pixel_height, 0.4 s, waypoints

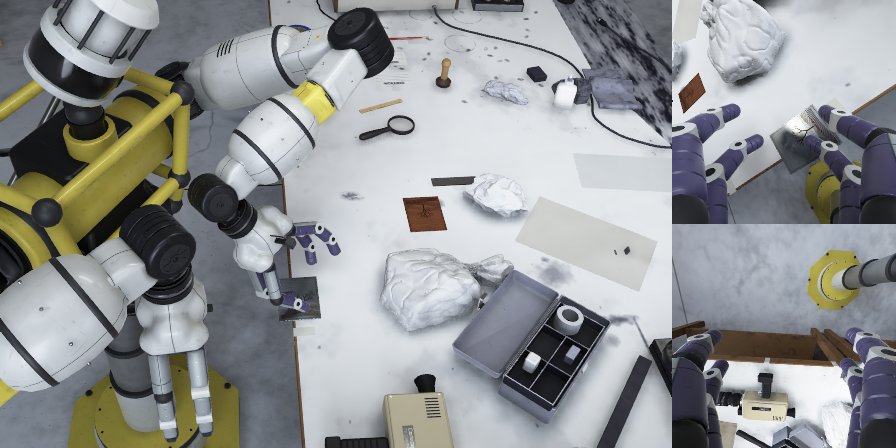R -236 1130 716, 0 100 0, -18 0 98, 202, tips 29 -117 235, 29 116 235, -29 116 235, -29 -116 235. L -27 1337 1102, 58 81 5, -44 36 -82, 129, tips 29 69 235, 29 -86 234, -29 -49 235, -29 50 235. Camera 1413, 2 72 69, 100 -3 0

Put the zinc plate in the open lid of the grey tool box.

R184367283500500500500i500500500m500500500r500500500 L287283065543563510466t500482500i500520500m500500500r500500500
